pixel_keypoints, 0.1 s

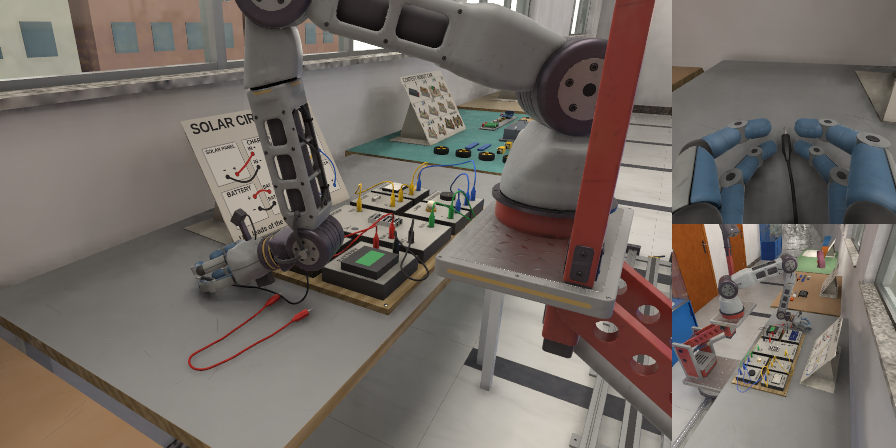R -242 89 919, -83 24 50, 41 -35 85, 22, tips 18 -20 131, 18 18 128, -18 19 147, -18 -17 148. Base. Camera 451, -1 -93 -37

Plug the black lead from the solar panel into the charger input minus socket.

R419550501364578499380561504t500499500i500499500m500499500r500502497 B500500500
